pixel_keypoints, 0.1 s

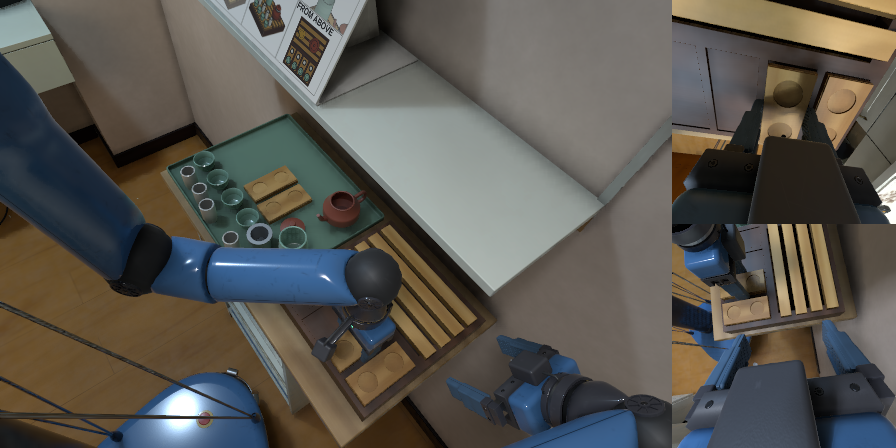R 208 203 618, -41 -1 91, 81 -47 36, 94. L 37 197 744, -5 57 82, 59 68 -44, 51. Base. Camera 778, 5 -56 -83

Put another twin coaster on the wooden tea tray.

R718758500 L527628500532694502509648499
